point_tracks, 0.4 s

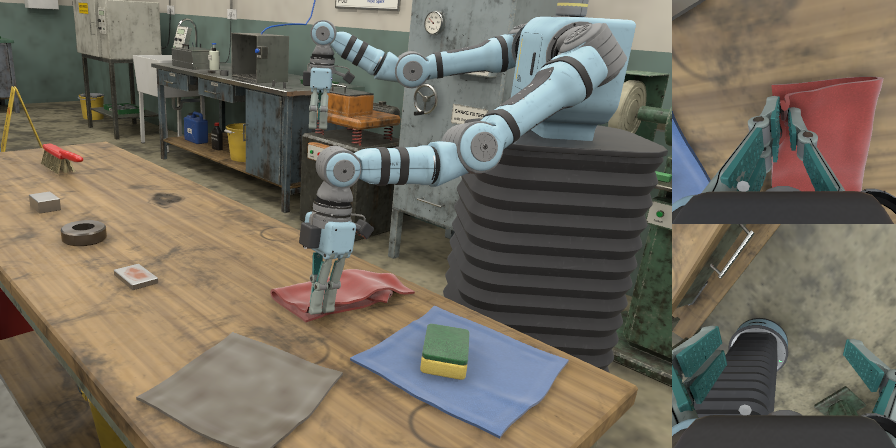R -43 -264 1537, -5 94 34, 4 -34 94, 120. L -28 131 984, -14 96 23, -56 -27 79, 9. Camera 484, 5 -94 -34
0: (320.6, 77.1, 1.497)
1: (316.8, 128.3, 1.471)
2: (320.3, 119.0, 1.603)
10: (327.8, 232.2, 0.956)
11: (313.8, 296.9, 0.996)
12: (322.8, 303.2, 0.973)

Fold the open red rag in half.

0: (320.5, 77.1, 1.496)
1: (316.7, 128.4, 1.471)
2: (320.2, 119.0, 1.603)
10: (328.0, 223.6, 0.951)
11: (312.4, 288.3, 0.991)
12: (321.2, 294.8, 0.969)
